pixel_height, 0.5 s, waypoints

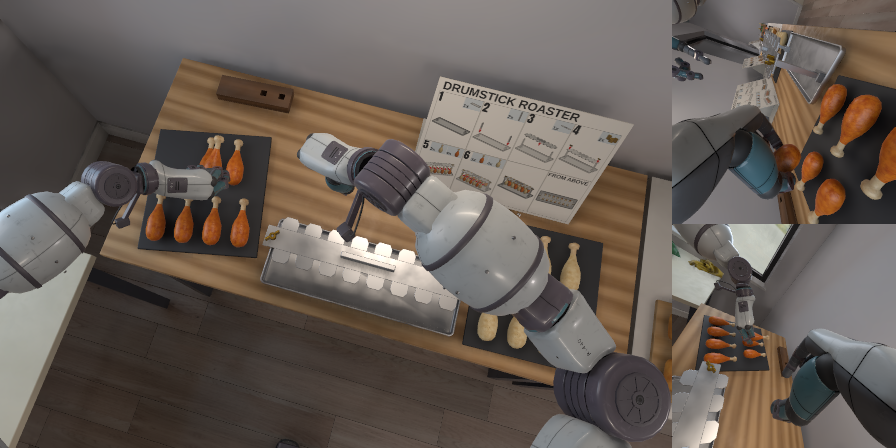R -14 871 349, 3 99 14, -75 -7 66, 26, tips 22 26 153, 22 90 155, 9 54 93. L -291 1083 439, 16 77 61, -98 4 20, 19, tips 21 -32 153, 22 -89 154, 9 -54 79. Base. Camera 1216, 0 96 28, 100 0 0

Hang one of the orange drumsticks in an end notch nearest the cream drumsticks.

R293150362503460500499t500500500i500500500m500500500 L247184178541514489486t501490498i501510498m500498500 B500500500
